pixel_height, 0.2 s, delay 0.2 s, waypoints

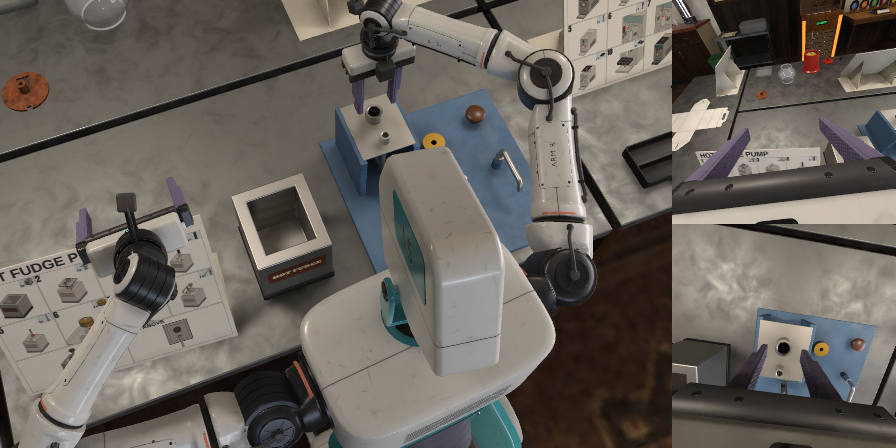R 71 1254 872, 0 100 -1, 93 0 36, 60. L -326 1029 529, -32 59 74, 92 0 39, 128. Base. Camera 1460, -1 90 43, 100 1 0

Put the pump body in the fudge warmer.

R373109172500500501500 L119227398498514499500 B499500500
